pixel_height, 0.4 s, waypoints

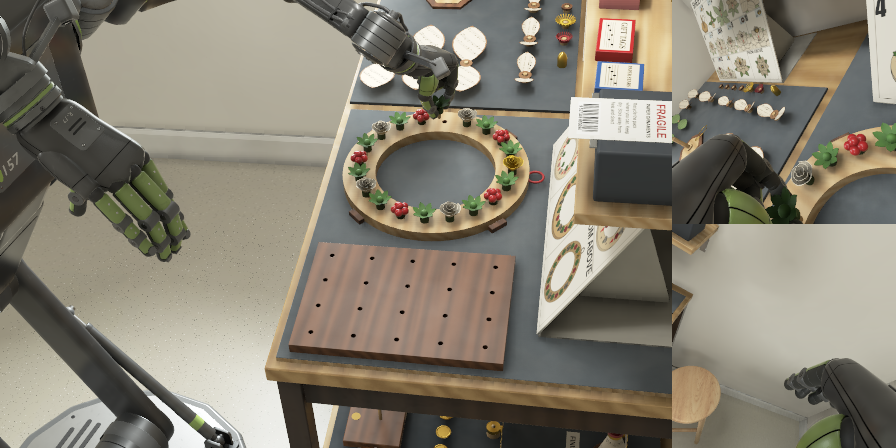R -273 718 803, 0 100 0, 90 0 -43, 96, tips 15 -12 123, 21 106 124, 4 106 125, -13 107 122, -28 104 102. L 66 1121 1477, 3 100 3, -69 5 -72, 5, tips 15 -32 124, 16 -60 125, 7 -44 63, -10 -42 57, -22 -41 52. Base. Camera 1217, -6 68 73, 100 9 0

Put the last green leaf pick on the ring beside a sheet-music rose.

R126218499500500500500 L443101067500495500495t501492498i501507498m500500500r500498499l500499499 B500500500
